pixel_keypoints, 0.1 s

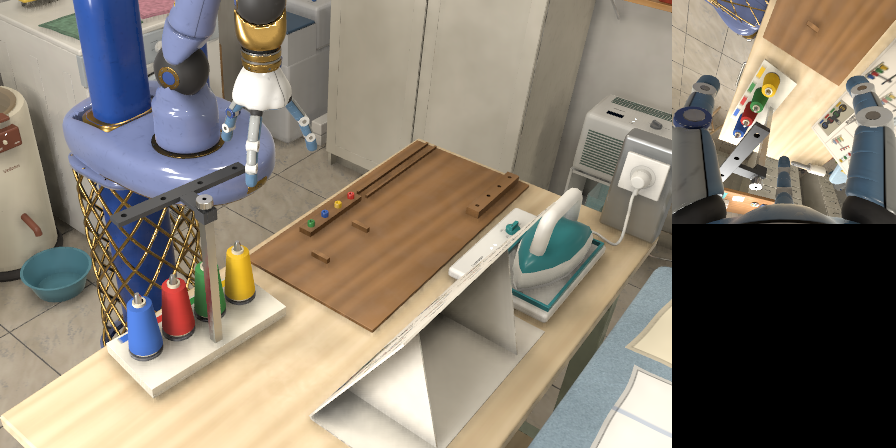R -117 -117 1175, -4 80 59, 78 39 -49, 142, tips 0 -83 147, 71 41 147, -71 41 147. Base. Camera 916, 4 -80 -59

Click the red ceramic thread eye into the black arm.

R441297543407374533479416549t500512500i491495500m509495500 B500500500
